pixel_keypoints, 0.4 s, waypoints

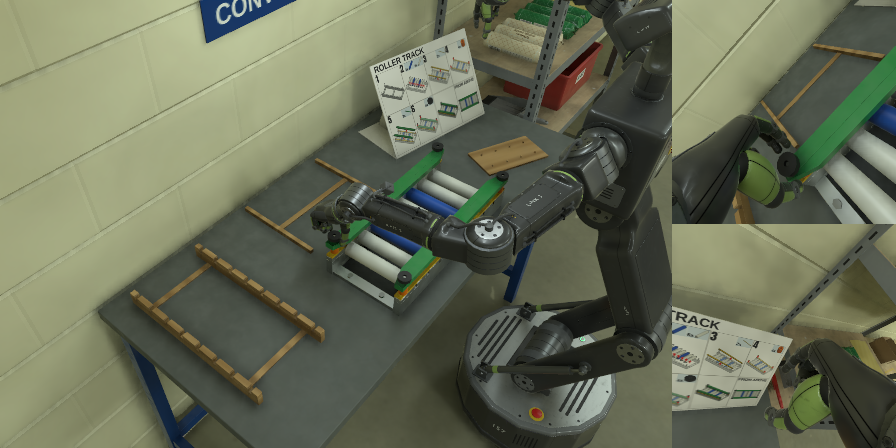R 438 -589 1757, 0 72 70, -19 -68 70, 34, tips 15 13 124, 15 81 126, 6 44 74, -10 40 66, -21 39 60. L -4 26 1448, 0 72 70, 59 57 -58, 46, tips 17 -16 125, 24 -77 125, 6 -78 125, -10 -40 62, -22 -39 57. Base. Camera 1156, 0 -72 -70

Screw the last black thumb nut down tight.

R650151500645214502641203498t500500500i500500500m500500499r500500499l500500500 L498451487505515489491495487t499500500i500500500m500500500r500500503l501500502 B500500500
